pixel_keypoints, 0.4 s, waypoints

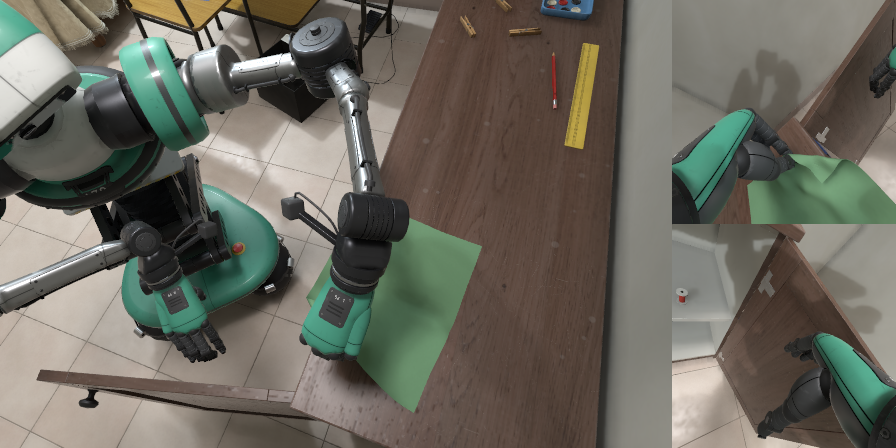R -245 191 780, 8 48 88, 42 78 -46, 96, tips 15 -12 123, 21 106 124, 4 106 125, -13 107 122, -28 104 102. L -8 162 580, 8 48 87, 50 -78 39, 0, tips 15 -40 125, 17 -52 126, 6 -44 66, -10 -42 59, -22 -41 54. Camera 1454, -8 -48 -88

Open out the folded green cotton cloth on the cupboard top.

R348617500 L474653537487675531484694529t501491498i502508497m500500500r500500500l500500500
